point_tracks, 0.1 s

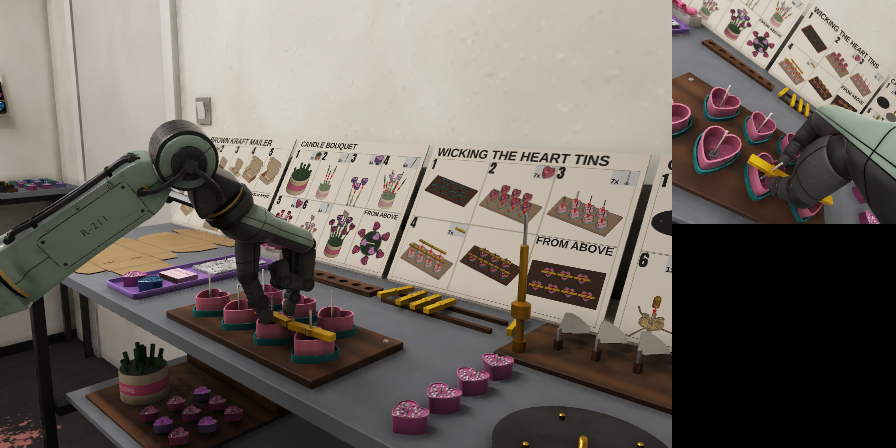R -83 117 814, 5 97 23, 78 -18 60, 7, tips 19 38 149, 21 76 151, 9 53 81, -13 50 72. Base. Camera 329, 0 -98 -19
0: (269.6, 223.4, 0.787)
1: (267.9, 308.9, 0.806)
2: (284.1, 303.7, 0.822)
3: (0.019, 0.038, 0.149)
4: (0.021, 0.076, 0.151)
5: (0.009, 0.053, 0.081)
6: (-0.013, 0.050, 0.072)
base: (0.000, 0.000, 0.000)

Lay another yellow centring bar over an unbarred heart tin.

0: (269.6, 223.5, 0.787)
1: (267.5, 309.1, 0.806)
2: (284.5, 303.7, 0.823)
3: (0.019, 0.037, 0.149)
4: (0.020, 0.075, 0.151)
5: (0.008, 0.052, 0.085)
6: (-0.013, 0.049, 0.078)
